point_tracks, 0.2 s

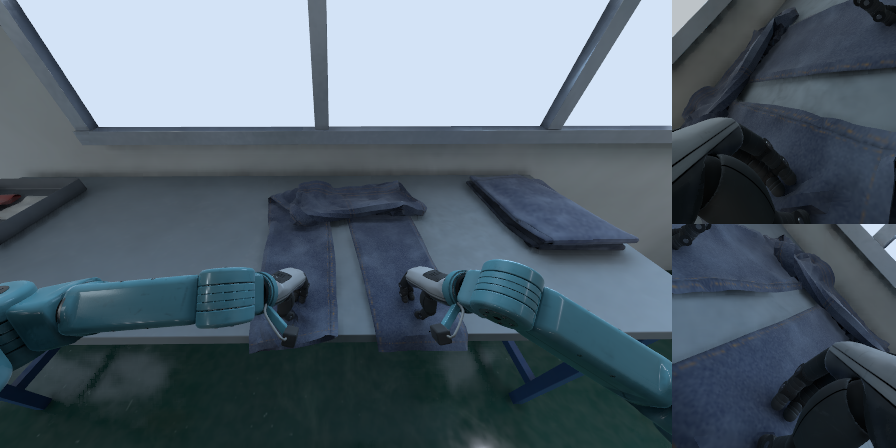R 168 177 486, 0 76 65, -34 -61 71, 25, tips 15 28 124, 21 68 125, 4 68 125. L -89 179 484, 0 76 65, -34 61 -71, 25, tips 15 -29 123, 21 -69 125, 4 -69 125. Base. Head 0 40. Camera 464, 0 -77 -64
0: (427.3, 270.3, 0.408)
1: (418.7, 314.0, 0.470)
2: (406.5, 296.0, 0.502)
3: (0.015, 0.028, 0.124)
4: (0.021, 0.068, 0.125)
5: (0.004, 0.068, 0.125)
10: (285.9, 271.7, 0.406)
11: (288.8, 315.5, 0.468)
12: (298.7, 297.1, 0.500)
13: (0.015, -0.029, 0.123)
14: (0.021, -0.069, 0.125)
15: (0.004, -0.069, 0.125)
base: (0.000, 0.000, 0.000)
head: (0.000, 0.699)

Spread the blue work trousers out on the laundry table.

0: (427.6, 272.2, 0.407)
1: (419.2, 316.4, 0.468)
2: (406.7, 298.0, 0.500)
3: (0.015, 0.027, 0.124)
5: (0.004, 0.067, 0.125)
10: (285.3, 274.6, 0.403)
11: (288.1, 318.9, 0.463)
12: (298.1, 300.2, 0.496)
13: (0.015, -0.027, 0.124)
14: (0.021, -0.068, 0.125)
15: (0.004, -0.068, 0.125)
